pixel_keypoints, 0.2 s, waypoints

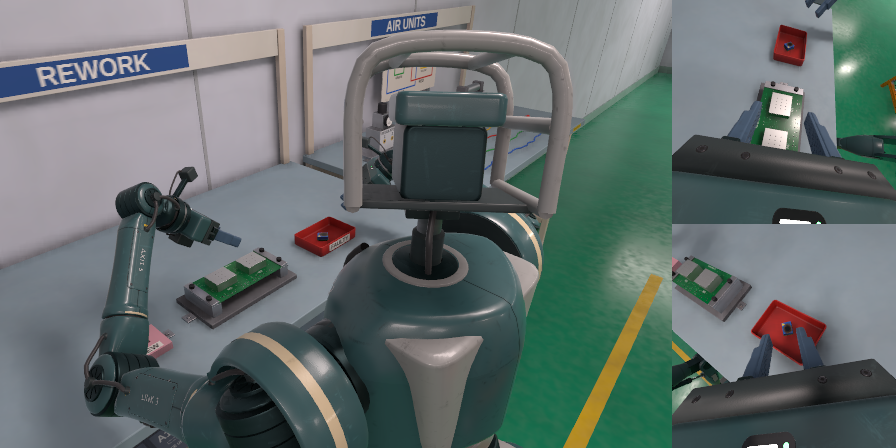R 26 -59 1208, -74 60 31, -3 -49 87, 35. L -233 23 988, 50 28 82, 75 33 -57, 61. Base. Camera 655, 1 -87 -49

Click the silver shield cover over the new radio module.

done
